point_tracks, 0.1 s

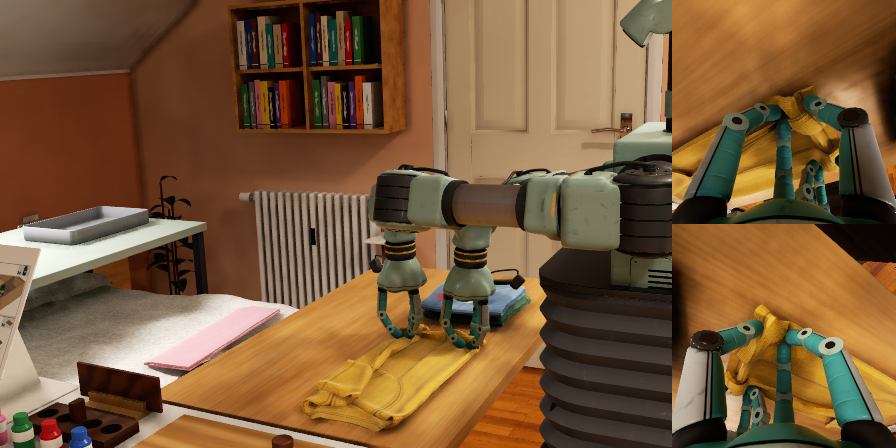R 246 219 1507, 1 97 24, -48 21 -85, 22, tips 0 -35 147, 9 6 146, -10 6 147. L 134 208 1570, 7 98 21, 49 -21 85, 23, tips 0 34 150, 10 -6 147, -10 -6 146. Base. Camera 558, -5 -98 -21
0: (468.7, 278.7, 1.479)
1: (470.3, 336.2, 1.525)
2: (462.5, 343.8, 1.489)
3: (0.000, -0.035, 0.147)
4: (0.009, 0.006, 0.146)
5: (-0.010, 0.006, 0.147)
10: (400.3, 270.6, 1.546)
11: (408.2, 326.4, 1.588)
12: (399.1, 333.6, 1.552)
13: (0.000, 0.034, 0.150)
14: (0.010, -0.006, 0.147)
15: (-0.010, -0.006, 0.146)
base: (0.000, 0.000, 0.000)

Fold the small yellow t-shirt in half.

0: (468.6, 280.0, 1.479)
1: (470.3, 337.6, 1.526)
2: (462.5, 345.2, 1.489)
3: (0.000, -0.034, 0.147)
4: (0.010, 0.006, 0.147)
5: (-0.011, 0.006, 0.147)
10: (400.4, 273.4, 1.546)
11: (407.0, 330.3, 1.583)
12: (400.0, 335.7, 1.555)
13: (0.000, 0.018, 0.148)
14: (0.011, -0.006, 0.147)
15: (-0.010, -0.006, 0.147)
base: (0.000, 0.000, 0.001)
